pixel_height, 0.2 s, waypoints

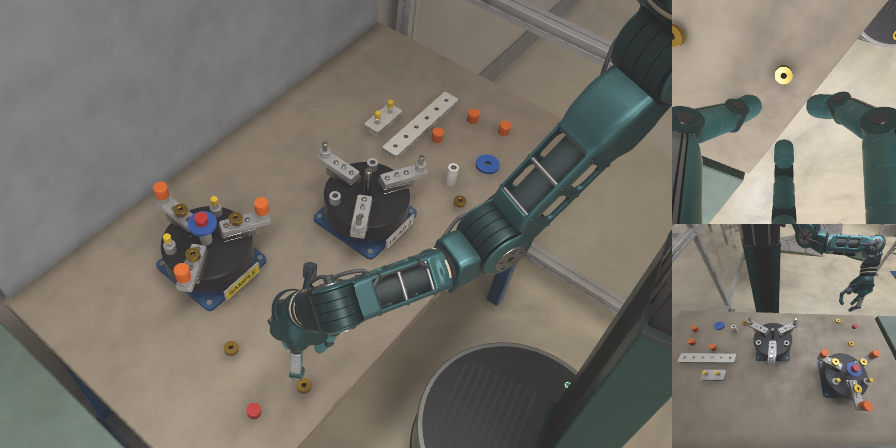R -47 1075 537, 0 100 0, 79 0 -62, 44, tips 0 -30 152, 26 15 152, -26 15 152. Camera 1221, 1 80 60, 100 -1 0

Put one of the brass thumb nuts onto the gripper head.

R302363100500500500501t500499500i501500500m500501500
